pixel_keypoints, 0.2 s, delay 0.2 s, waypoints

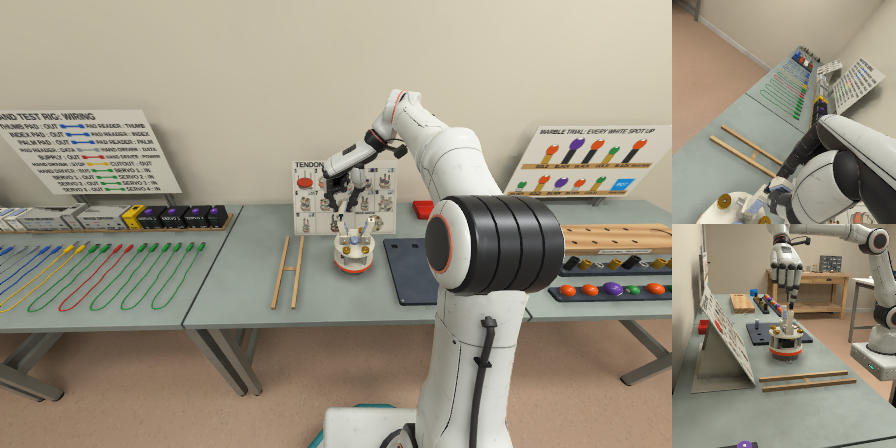R 17 -53 684, -2 79 61, -100 -3 0, 6, tips 22 46 176, 22 83 178, 9 64 89, -15 61 80, -31 59 73. Base. Camera 620, 0 -78 -62

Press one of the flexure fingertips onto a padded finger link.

R506421510507476510501476509t502524492i504476491m500500500r500501500l501500500 B500500500
